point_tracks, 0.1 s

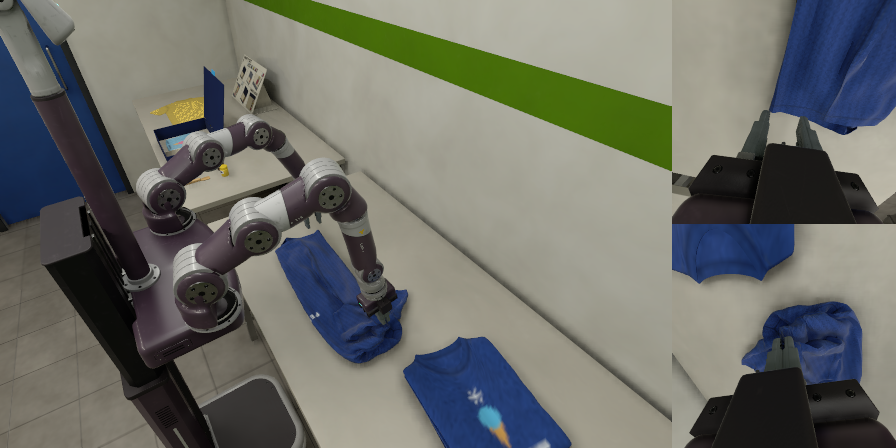R 133 262 1109, 26 71 66, -83 51 -23, 4. L -90 -7 1547, 11 74 66, -86 41 -31, 40. Base. Camera 1034, -5 -78 -63
0: (374.3, 290.9, 1.030)
1: (385.8, 314.0, 1.112)
2: (378.9, 318.8, 1.106)
10: (307.1, 197.0, 1.467)
11: (305.3, 224.2, 1.537)
12: (318.7, 218.0, 1.556)
base: (0.000, 0.000, 0.000)

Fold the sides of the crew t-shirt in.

0: (374.2, 290.8, 1.030)
1: (385.2, 314.4, 1.111)
2: (379.5, 318.4, 1.107)
10: (300.4, 197.1, 1.450)
11: (297.6, 225.1, 1.517)
12: (311.3, 219.3, 1.537)
